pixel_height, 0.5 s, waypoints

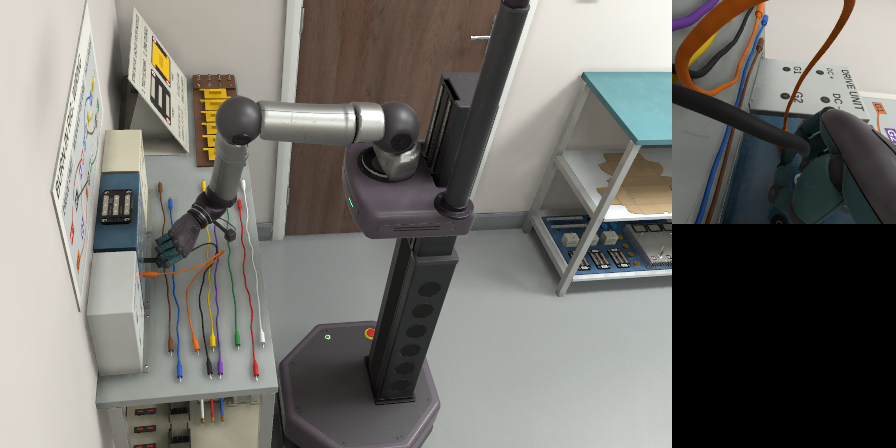R -308 1237 1140, -83 49 -28, 17 -26 -95, 0, tips 19 37 105, 19 56 107, 7 44 64, -10 41 58, -21 41 52. Base. Camera 1295, 7 68 73, 99 -11 0

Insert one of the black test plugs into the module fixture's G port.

R149260059500500500500t500510497i502490496m500501499r500501498l500500500
